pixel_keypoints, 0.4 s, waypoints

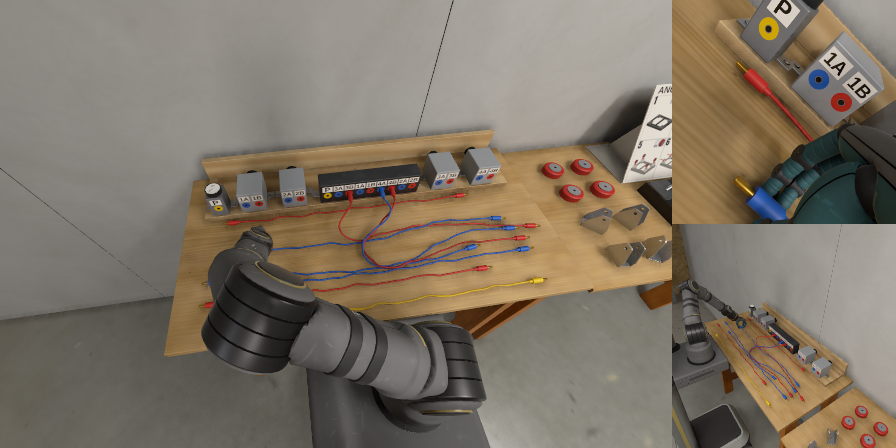R -206 70 795, -7 56 82, -14 -82 55, 16, tips 13 23 104, 20 51 105, 5 52 105. Base. Head -9 55. Camera 1553, 0 -58 -82

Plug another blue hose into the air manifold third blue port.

R417486465424531476425521465t500504500i500493500m500493500 B500500500 E500500
